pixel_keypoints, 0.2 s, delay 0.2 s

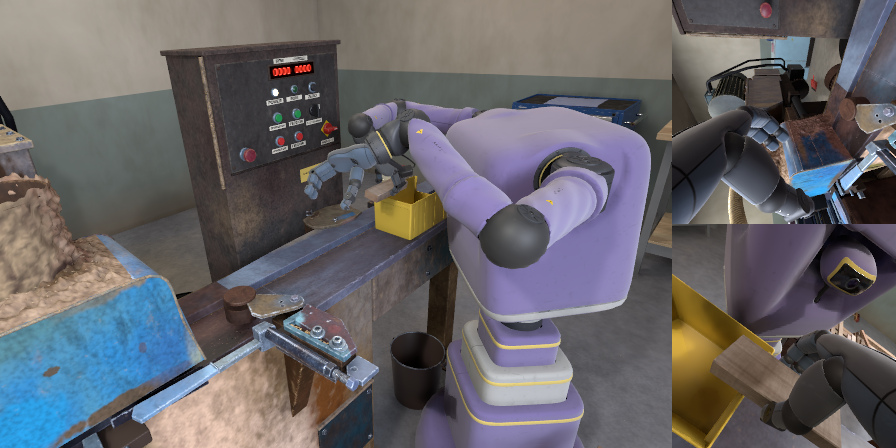R 155 -113 1269, 2 79 61, 73 41 -55, 41, tips 17 13 106, 26 70 106, 7 70 106. L -14 -53 806, -48 85 -21, 80 32 -51, 66, tips 17 1 106, 26 -81 107, 7 -81 107. Camera 1496, -5 -91 -42

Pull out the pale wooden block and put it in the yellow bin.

R573380556564426549576434556t503537487i500473491m500484497 L521382500t500500500i500500500m500500500
